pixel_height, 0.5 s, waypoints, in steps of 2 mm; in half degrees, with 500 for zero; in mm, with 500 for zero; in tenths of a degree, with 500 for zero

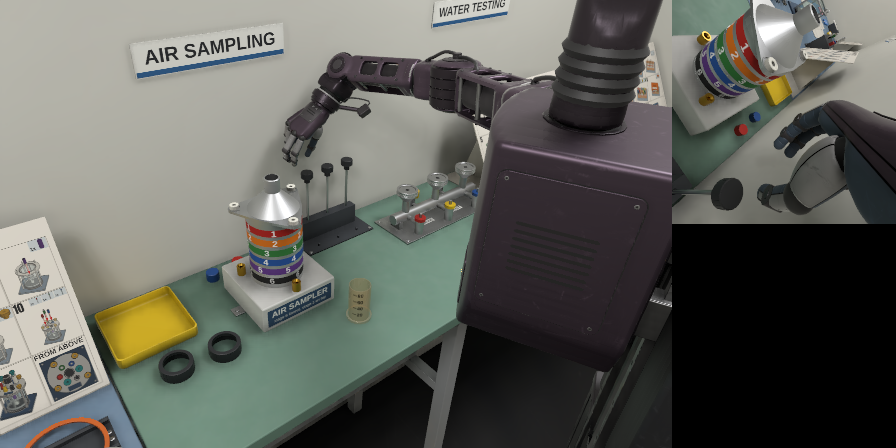R -72 476 1010, -25 95 19, -64 -1 -77, 36, tips 13 15 104, 20 63 105, 5 64 105, -8 34 56, -18 33 50. Base. Camera 1487, 1 54 84, 100 -1 0

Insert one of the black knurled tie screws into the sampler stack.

R305160494501503499501t500500500i500500500m500500500r500500500l500500500
